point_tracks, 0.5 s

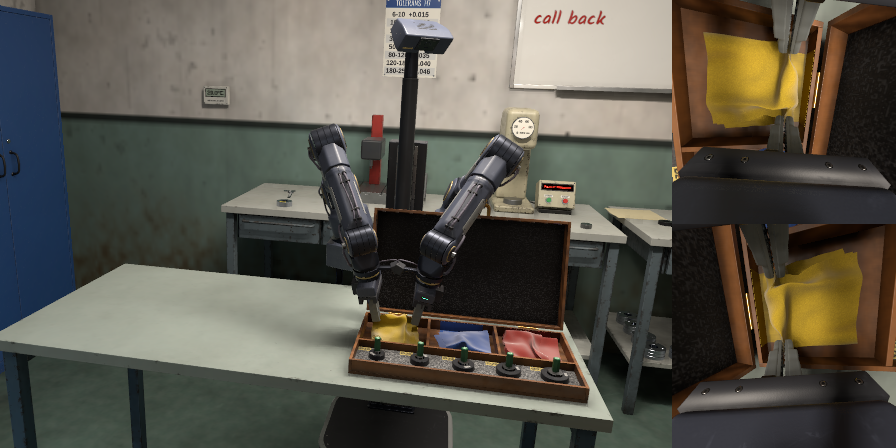R 106 243 1478, 20 89 40, -19 44 -88, 3. L 209 250 1462, -18 87 47, 19 -44 88, 2. Base. Camera 636, 3 -97 -24
0: (367.1, 275.8, 1.430)
1: (375.5, 312.1, 1.488)
2: (374.4, 317.1, 1.468)
10: (426.2, 280.9, 1.405)
11: (415.0, 315.8, 1.471)
12: (414.4, 320.7, 1.452)
base: (0.000, 0.000, 0.000)

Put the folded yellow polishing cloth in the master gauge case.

0: (367.6, 278.6, 1.432)
1: (375.9, 314.2, 1.492)
2: (374.9, 318.9, 1.474)
10: (426.2, 284.1, 1.408)
11: (415.0, 318.2, 1.476)
12: (414.5, 323.0, 1.458)
